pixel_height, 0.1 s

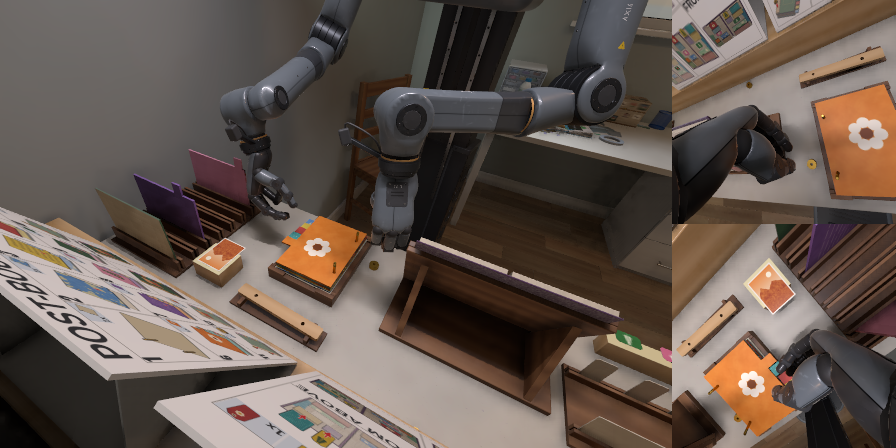R -79 404 536, 79 50 -35, -53 85 2, 22, tips 16 30 123, 25 64 124, 6 72 126, -13 40 67. L 112 372 436, 9 90 43, 0 -44 90, 10, tips 17 -33 124, 25 -60 124, 6 -61 125, -14 -61 121. Base. Camera 513, 5 64 77, 100 -8 0

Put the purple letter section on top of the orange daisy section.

R275196135496482516496t500499501i500500500m500492498r500500500 L379231141500500500501t500500500i500500500m500501499r500500500 B500500500
